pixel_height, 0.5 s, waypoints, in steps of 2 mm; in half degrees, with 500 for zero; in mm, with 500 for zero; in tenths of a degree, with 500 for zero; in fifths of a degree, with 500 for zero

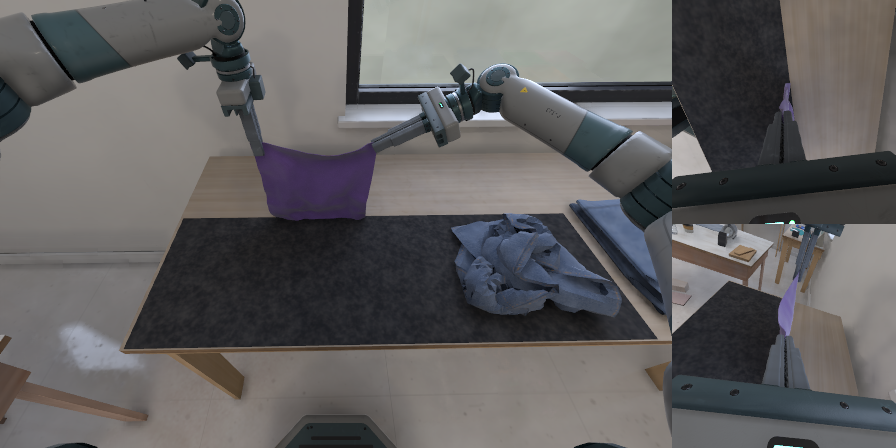R 97 371 567, -88 48 -3, -11 -13 99, 2. L -181 379 561, 5 100 2, -2 -2 100, 2. Base. Head 0 49. Camera 650, 0 76 66, 100 0 0

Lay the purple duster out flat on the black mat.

R379229077559464478498 L257228078517500501499 B500500500
